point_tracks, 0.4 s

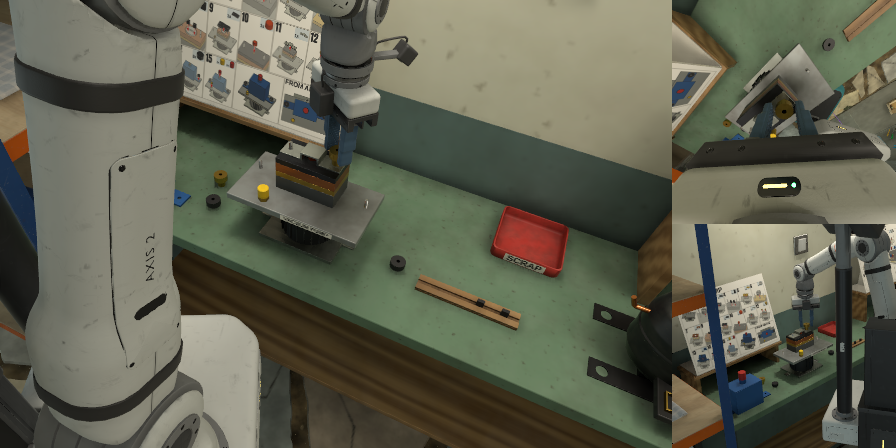R 3 -113 732, -8 68 73, 47 67 -58, 32. Base. Camera 648, 8 -68 -72
0: (344.6, 76.3, 0.645)
1: (329.2, 138.6, 0.747)
2: (345.4, 158.3, 0.717)
base: (0.000, 0.000, 0.000)

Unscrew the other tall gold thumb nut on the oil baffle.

0: (344.3, 76.4, 0.644)
1: (344.1, 139.2, 0.748)
2: (329.8, 157.7, 0.715)
